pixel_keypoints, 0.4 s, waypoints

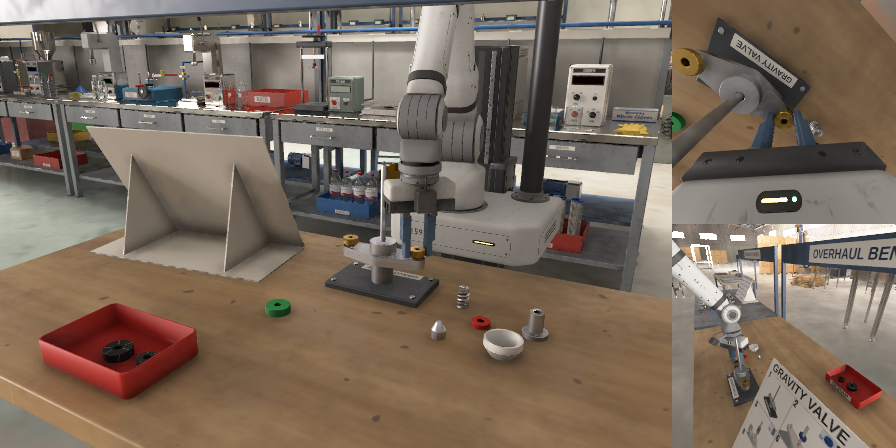R 139 43 938, 1 95 31, 99 -6 15, 27. Base. Camera 420, -1 -95 -31

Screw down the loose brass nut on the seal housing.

R582435499561538498596534500 B500500500
